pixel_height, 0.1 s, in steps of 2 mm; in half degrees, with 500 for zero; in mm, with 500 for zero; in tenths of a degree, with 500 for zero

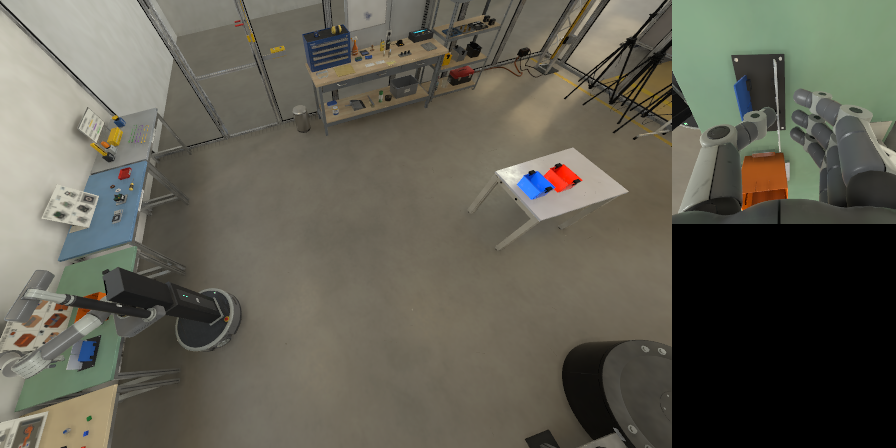R -2087 1632 -42, -10 99 -3, -97 -10 -22, 21, tips 0 -23 176, 30 21 178, 0 21 178, -30 21 178. Base. Camera 2584, -8 86 50, 100 9 0

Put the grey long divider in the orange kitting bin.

R060359463500493501501t500500500i500501500m500500500r500500500
